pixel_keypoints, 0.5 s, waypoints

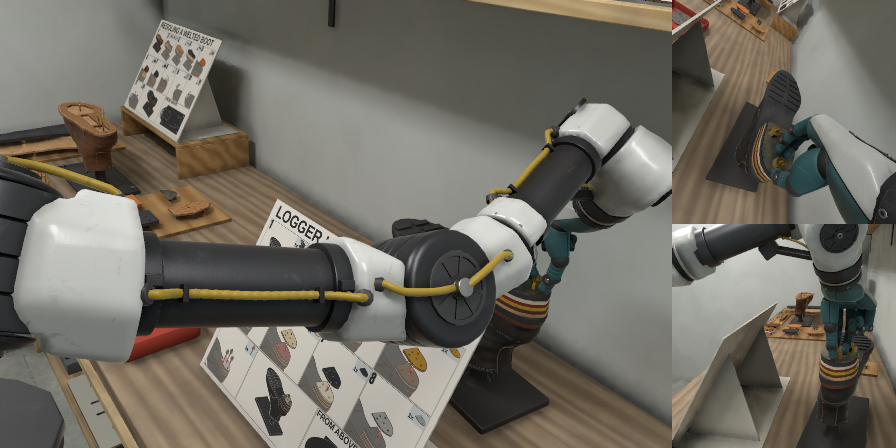R 274 73 832, -4 90 44, -33 -43 84, 21, tips 15 29 124, 24 65 125, 6 65 126, -10 41 66, -22 39 59. Base. Camera 658, 4 -90 -44

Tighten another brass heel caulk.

R716458500707588504692570496t500505500i500495500m500494500r500500500l500500500 B500500500
